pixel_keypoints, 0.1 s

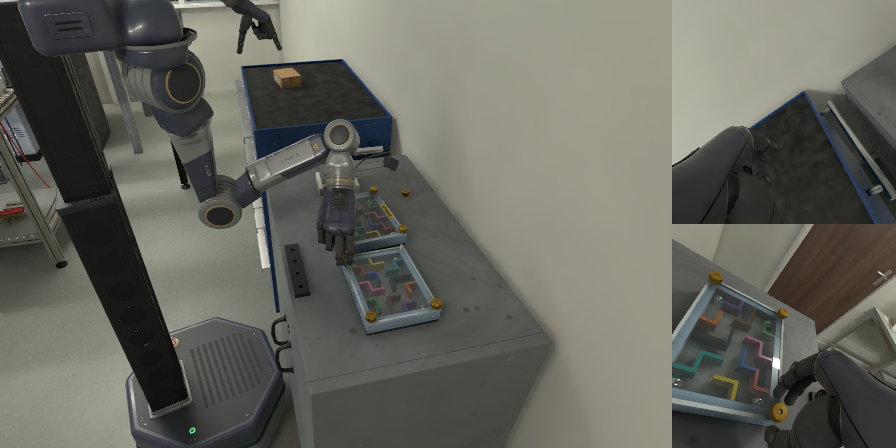R 19 60 909, 0 80 60, -7 59 -80, 29, tips 15 25 125, 24 69 125, 6 69 125, -10 40 66, -21 39 60. L -221 -512 1253, 0 80 60, -94 20 -27, 71, tips 15 12 123, 15 -104 124, 6 -44 74, -10 -41 66, -21 -39 60. Base. Camera 643, 0 -80 -60

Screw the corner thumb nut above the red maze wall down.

R509471500508531497509550503t500500500i500500500m500500500l500500500 L419168500409239501438235499t500500501i500498500m500500500r500500500l500500500 B500500500
